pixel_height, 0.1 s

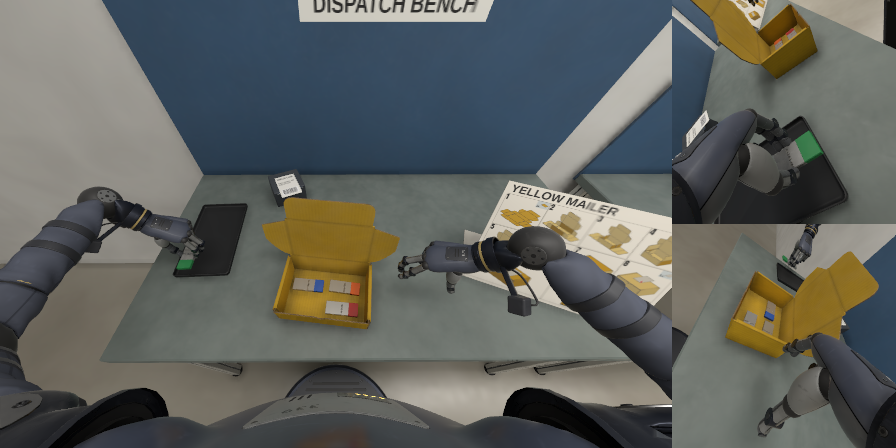R 216 504 228, -7 100 2, -94 -7 34, 96, tips 16 -12 123, 24 104 125, 6 106 125, -10 40 66, -21 39 60. L -431 565 342, -2 100 -1, -100 -2 -5, 30, tips 15 -23 125, 23 -68 125, 5 -67 125, -10 -42 57, -22 -41 52. Base. Head 0 52. Camera 648, 0 78 62, 100 0 0

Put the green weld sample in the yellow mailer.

R425279144t500501500i500501500m501500500r500500500l501499501 L195254092499481501485t503468489i499515495m500516494r499499499l500500500 B500500500
